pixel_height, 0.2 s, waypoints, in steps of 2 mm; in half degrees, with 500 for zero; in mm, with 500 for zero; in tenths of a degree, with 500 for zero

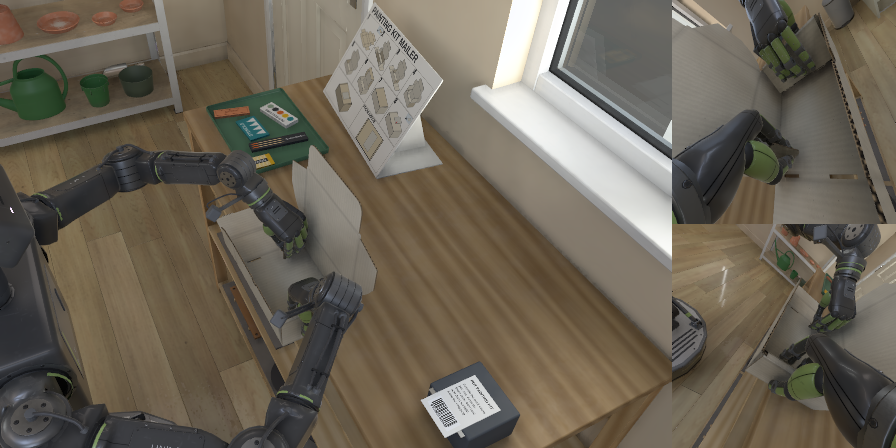R -42 1006 723, -1 100 -1, -47 0 88, 40, tips 21 31 126, 23 86 129, 3 87 128, -18 82 124, -30 102 104. L -81 1016 922, 18 98 9, -78 8 62, 0, tips 15 -35 122, 21 -48 125, 5 -46 125, -13 -45 121, -26 -50 109. Base. Camera 1843, 2 71 70, 100 -2 0

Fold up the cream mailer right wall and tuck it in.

R303321419500500500460t500529491i499483500m499490502r502484498l502502499 L288251413500500500500t503471486i498520490m500511494r501502499l500500500 B500500500
